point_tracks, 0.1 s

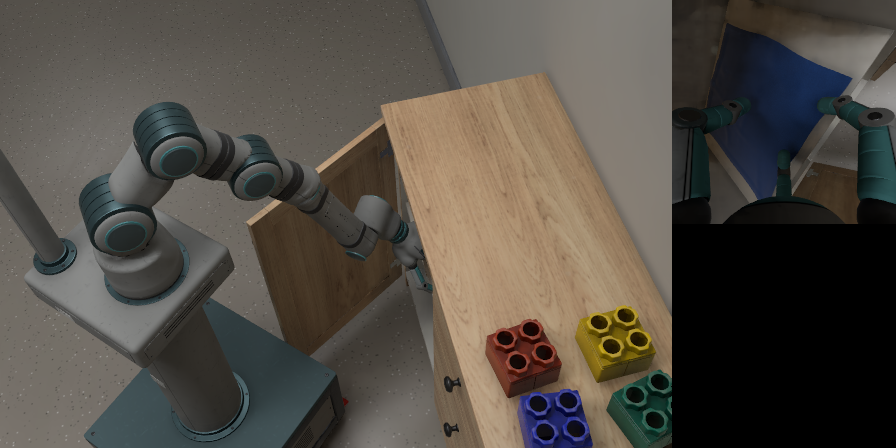R 280 103 1990, 69 44 57, -72 46 52, 104, tips 0 -62 179, 53 31 179, -53 31 179. Camera 2152, -11 -61 -79
0: (414.7, 243.2, 1.921)
1: (463.9, 252.4, 1.958)
2: (425.5, 273.5, 2.022)
3: (0.000, -0.062, 0.179)
4: (0.053, 0.031, 0.179)
5: (-0.053, 0.031, 0.179)

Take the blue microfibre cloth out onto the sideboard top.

0: (417.8, 246.6, 1.928)
1: (466.5, 254.8, 1.968)
2: (427.8, 275.4, 2.031)
4: (0.054, 0.031, 0.179)
5: (-0.054, 0.031, 0.179)
